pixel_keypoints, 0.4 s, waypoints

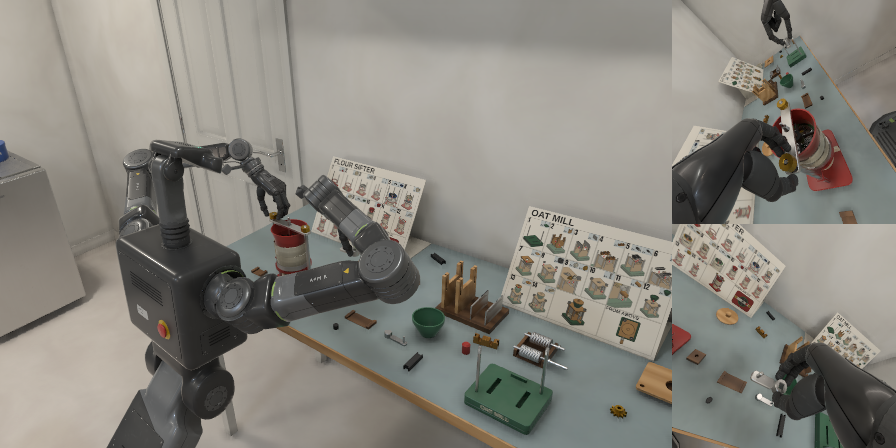R 48 65 1421, 6 89 45, 73 -35 59, 15, tips 15 32 124, 24 62 125, 5 62 125, -10 43 56, -22 42 51. L -197 -32 1723, 7 90 43, -88 -15 45, 34, tips 15 -22 124, 24 -71 126, 6 -71 125, -10 -41 65, -22 -39 58. Base. Camera 991, -6 -89 -46

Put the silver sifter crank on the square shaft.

R515474500515538503520533497t501511497i499494499m500494498r500500500l500500500 L431430498427486490446481509t500500500i500500500m500500500r500500501l501500502
